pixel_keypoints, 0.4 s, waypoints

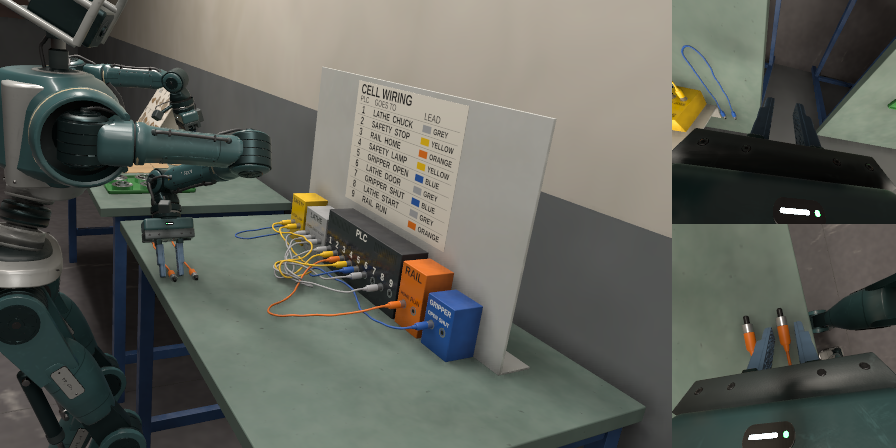R -374 108 1402, 14 98 -17, -89 4 -45, 29. L -420 -224 1844, 18 89 43, -46 -31 83, 28. Base. Camera 572, 11 -95 -29

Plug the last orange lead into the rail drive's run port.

R331494500341570496332570505 L349330500358385500362390500 B500500500
